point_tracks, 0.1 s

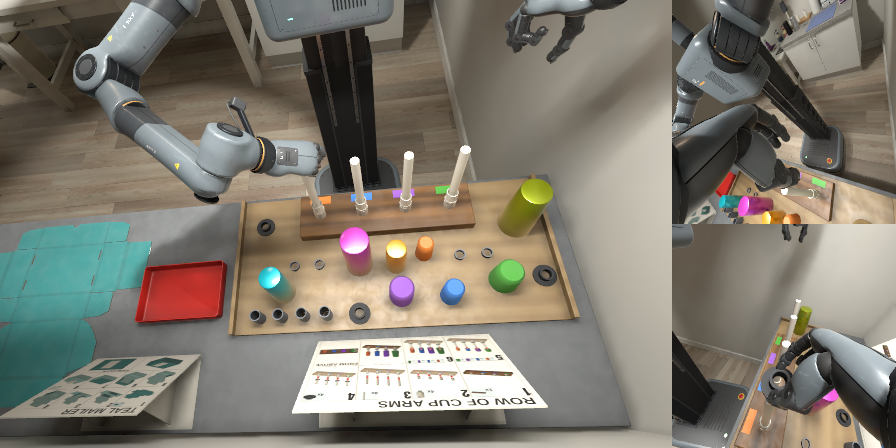R -61 -138 775, 12 1 99, 99 3 -12, 18, tips 17 20 124, 25 64 124, 6 45 64, -14 42 56. L 354 -311 628, 14 44 89, 70 59 -40, 42, tips 17 -17 124, 26 -76 125, 6 -76 125, -13 -41 67. Base. Camera 948, -14 -43 -89
0: (294.4, 147.3, 0.656)
1: (298.5, 159.3, 0.777)
2: (315.8, 159.5, 0.773)
3: (0.017, 0.020, 0.124)
4: (0.025, 0.064, 0.124)
5: (0.006, 0.045, 0.064)
6: (-0.014, 0.042, 0.056)
10: (566.4, -26.5, 0.521)
11: (553.2, 53.1, 0.615)
12: (520.4, 39.2, 0.640)
13: (0.017, -0.017, 0.124)
14: (0.026, -0.076, 0.125)
15: (0.006, -0.076, 0.125)
16: (-0.013, -0.041, 0.067)
base: (0.000, 0.000, 0.000)

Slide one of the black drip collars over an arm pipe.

0: (288.0, 148.0, 0.661)
1: (296.5, 159.8, 0.782)
2: (306.7, 159.9, 0.779)
3: (0.020, 0.035, 0.121)
4: (0.024, 0.052, 0.120)
5: (0.006, 0.045, 0.063)
6: (-0.013, 0.043, 0.056)
10: (566.4, -26.7, 0.521)
11: (553.2, 53.0, 0.615)
12: (520.3, 39.0, 0.640)
14: (0.027, -0.077, 0.125)
